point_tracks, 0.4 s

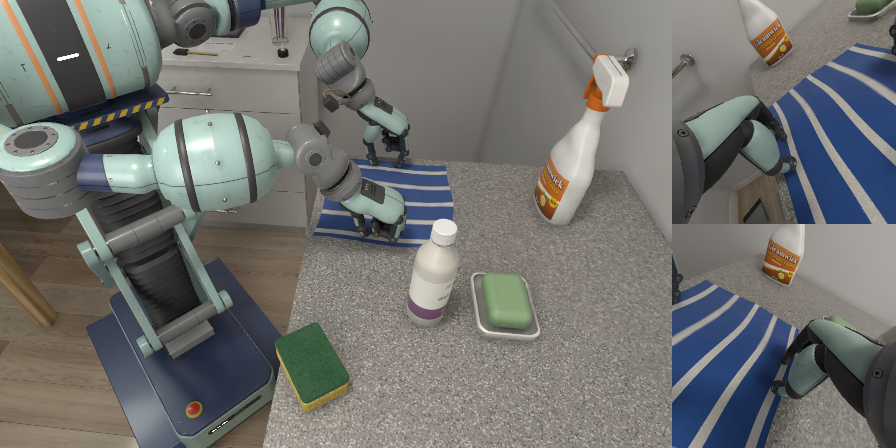R 73 14 727, 3 60 80, 99 9 -11, 17, tips 15 24 125, 15 69 126, 6 43 74, -10 40 66. L 103 -129 875, 1 72 69, -99 -9 11, 17, tips 15 -25 124, 15 -69 125, 6 -43 74, -10 -40 66. Camera 531, 0 -72 -70
0: (381.9, 183.5, 0.632)
1: (366.9, 229.9, 0.729)
2: (388.7, 231.9, 0.725)
3: (0.015, 0.024, 0.125)
4: (0.015, 0.069, 0.126)
5: (0.006, 0.043, 0.074)
6: (-0.010, 0.040, 0.066)
10: (389.5, 107.6, 0.792)
11: (376.2, 159.9, 0.877)
12: (394.0, 161.2, 0.873)
13: (0.015, -0.025, 0.124)
14: (0.015, -0.069, 0.125)
15: (0.006, -0.043, 0.074)
16: (-0.010, -0.040, 0.066)

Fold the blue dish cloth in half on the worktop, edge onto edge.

0: (381.9, 184.3, 0.634)
1: (367.8, 230.6, 0.731)
2: (387.8, 232.5, 0.728)
3: (0.015, 0.026, 0.125)
4: (0.014, 0.067, 0.126)
5: (0.006, 0.044, 0.074)
10: (389.6, 108.9, 0.794)
11: (377.0, 160.9, 0.879)
12: (393.3, 162.1, 0.876)
13: (0.015, -0.028, 0.124)
14: (0.016, -0.065, 0.125)
